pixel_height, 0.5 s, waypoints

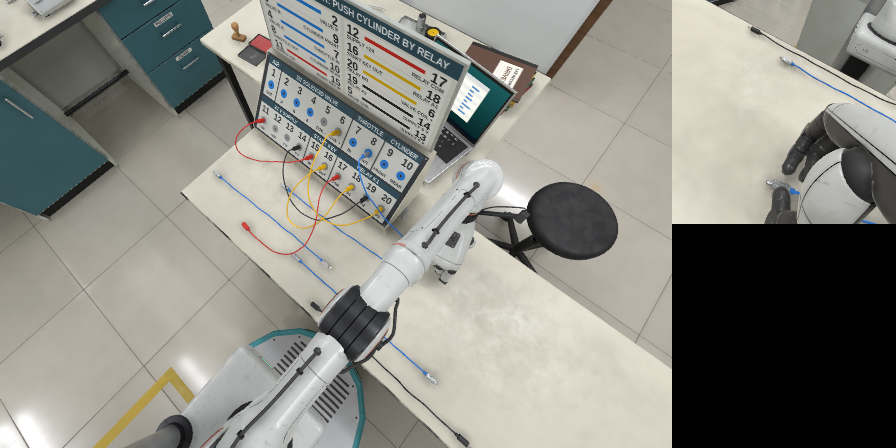R 299 866 203, 30 95 -2, -57 16 -81, 7, tips 24 46 155, 25 87 157, 9 62 105, -14 57 93, -30 56 84. Base. Camera 892, -4 93 36, 100 5 0

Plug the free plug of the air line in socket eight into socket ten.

R450262011485495492501t500500500i500500500m500500500r500500499l500500499 B500500500
